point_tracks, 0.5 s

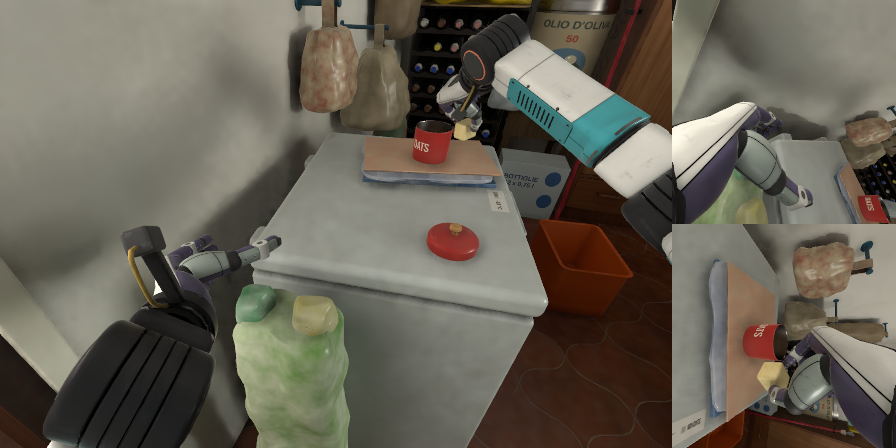R 270 -211 704, 54 43 73, -53 -50 69, 8, tips 15 26 122, 16 66 123, 7 33 70, -7 29 64, -17 30 57. L -125 25 419, 48 -37 79, 85 -4 -53, 93, tips 15 10 122, 21 -103 119, 4 -105 123, -13 -106 119, -28 -101 98. Camera 394, 0 -81 -59
0: (446.9, 79.9, 0.617)
1: (469.3, 124.2, 0.694)
2: (458.5, 120.3, 0.714)
3: (0.015, 0.026, 0.122)
4: (0.016, 0.066, 0.123)
5: (0.007, 0.033, 0.070)
6: (-0.007, 0.029, 0.064)
7: (-0.017, 0.030, 0.057)
10: (144.9, 295.7, 0.323)
11: (268.2, 243.1, 0.389)
12: (205.5, 243.5, 0.449)
13: (0.015, 0.010, 0.122)
14: (0.021, -0.103, 0.119)
15: (0.004, -0.105, 0.123)
16: (-0.013, -0.106, 0.119)
17: (-0.028, -0.101, 0.098)

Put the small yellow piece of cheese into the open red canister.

0: (419.6, 60.9, 0.674)
1: (443.3, 99.9, 0.756)
2: (436.5, 97.7, 0.769)
3: (0.015, 0.032, 0.120)
4: (0.016, 0.062, 0.122)
5: (0.007, 0.033, 0.073)
6: (-0.008, 0.030, 0.065)
7: (-0.016, 0.031, 0.060)
10: (144.7, 295.7, 0.324)
11: (268.0, 243.1, 0.389)
12: (205.4, 243.5, 0.449)
